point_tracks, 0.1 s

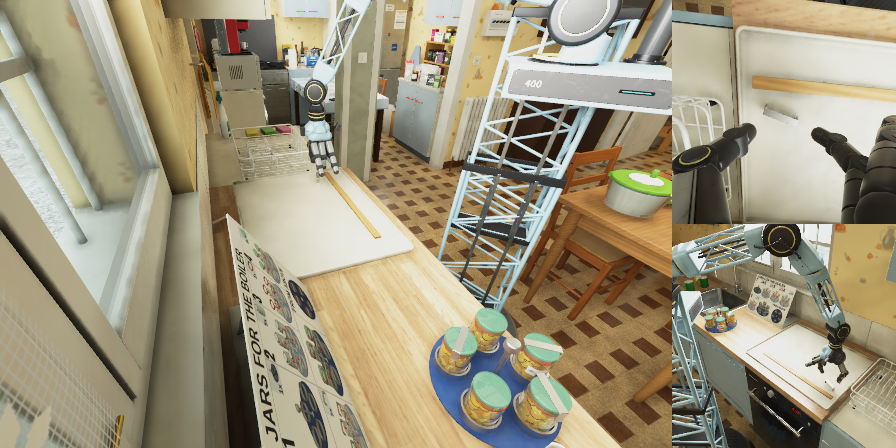R -76 -251 1230, -2 82 57, 40 53 -75, 74, tips 0 -50 176, 30 124 158, 0 48 178, -30 125 157. Camera 589, 2 -82 -57
0: (315.9, 132.9, 1.162)
1: (312.4, 157.6, 1.266)
2: (320.6, 166.4, 1.195)
3: (0.000, -0.050, 0.176)
4: (0.030, 0.124, 0.158)
5: (0.000, 0.048, 0.178)
6: (-0.030, 0.125, 0.157)

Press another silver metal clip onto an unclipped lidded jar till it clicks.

0: (315.9, 133.7, 1.167)
1: (315.0, 158.0, 1.274)
2: (317.8, 167.4, 1.197)
3: (0.000, -0.051, 0.176)
4: (0.030, 0.125, 0.157)
5: (0.000, 0.049, 0.178)
6: (-0.030, 0.124, 0.158)
